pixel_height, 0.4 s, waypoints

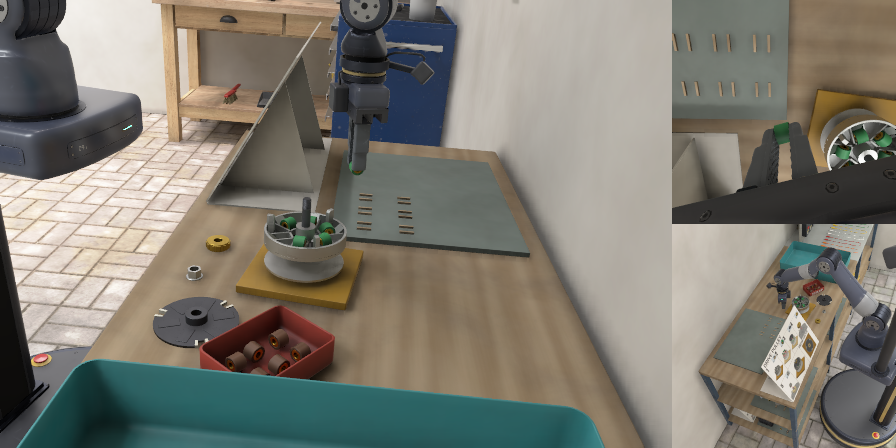R 52 307 857, 1 100 0, 24 0 -97, 14. Base. Camera 445, 3 44 90, 100 -7 0

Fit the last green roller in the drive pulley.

R282177152500490501486
